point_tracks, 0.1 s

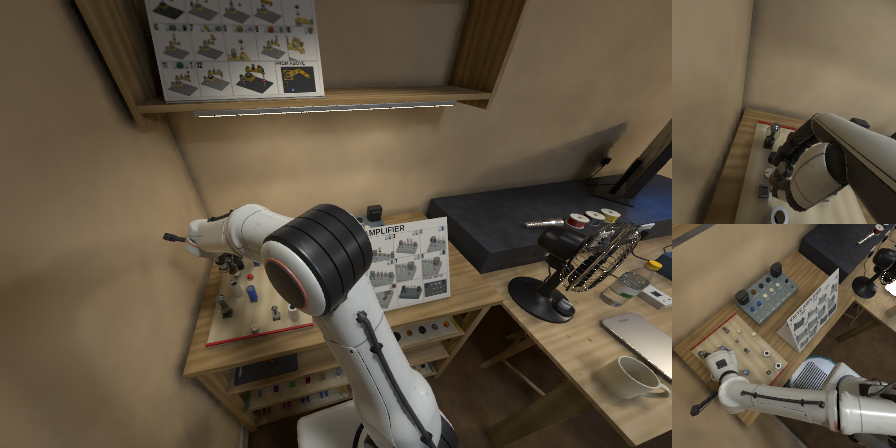R -384 140 808, -26 75 61, 12 -60 79, 21, tips 22 43 177, 34 82 178, 9 88 178, -14 60 80, -31 59 73. Base. Camera 1545, 0 -79 -61
0: (227.2, 238.2, 0.735)
1: (225.6, 266.0, 0.792)
2: (231.2, 257.6, 0.824)
3: (0.022, 0.043, 0.177)
4: (0.034, 0.082, 0.178)
5: (0.009, 0.088, 0.178)
6: (-0.014, 0.060, 0.080)
7: (-0.031, 0.059, 0.073)
base: (0.000, 0.000, 0.000)

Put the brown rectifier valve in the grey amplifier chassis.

0: (232.9, 234.5, 0.741)
1: (231.9, 260.9, 0.803)
2: (235.3, 255.7, 0.824)
3: (0.022, 0.055, 0.174)
4: (0.033, 0.077, 0.176)
5: (0.009, 0.080, 0.176)
6: (-0.015, 0.060, 0.079)
7: (-0.030, 0.059, 0.073)
